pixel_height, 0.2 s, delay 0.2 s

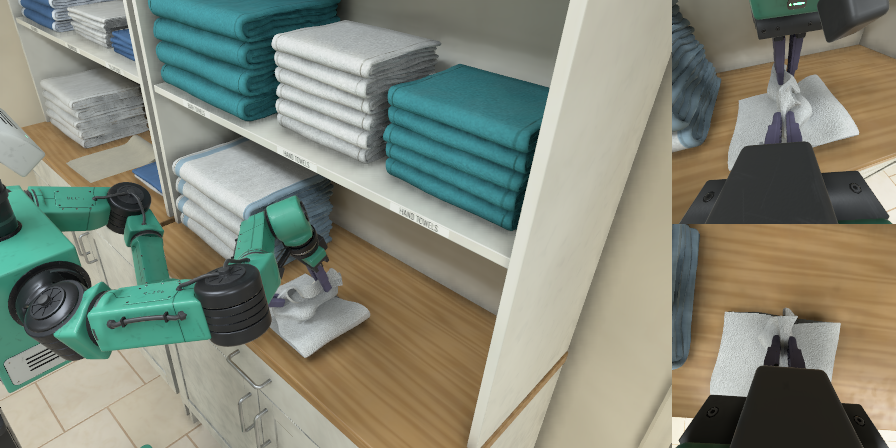R -25 734 883, 27 93 27, 69 1 -72, 10. L -122 738 834, 79 40 46, 51 0 -86, 6. Camera 810, 0 55 84, 100 0 0

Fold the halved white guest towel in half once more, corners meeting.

R329279101504500497496 L282294097500506499501
